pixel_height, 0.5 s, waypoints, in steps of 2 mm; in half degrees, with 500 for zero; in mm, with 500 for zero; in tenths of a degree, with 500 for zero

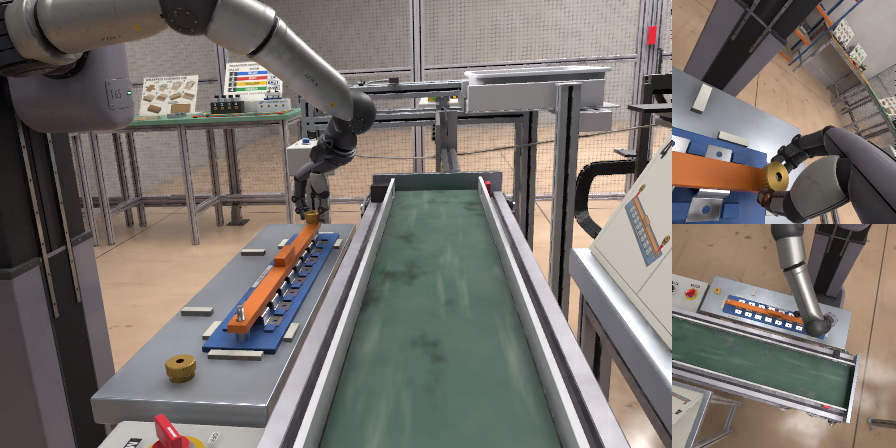R -53 250 988, 0 100 0, -72 0 69, 23, tips 13 21 104, 20 57 105, 6 56 105, -8 34 52. Base. Camera 1138, -1 26 96, 100 5 0

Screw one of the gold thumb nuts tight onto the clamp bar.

R312213444500627500485t502517495i499492498m500491497r500500497 B500500500
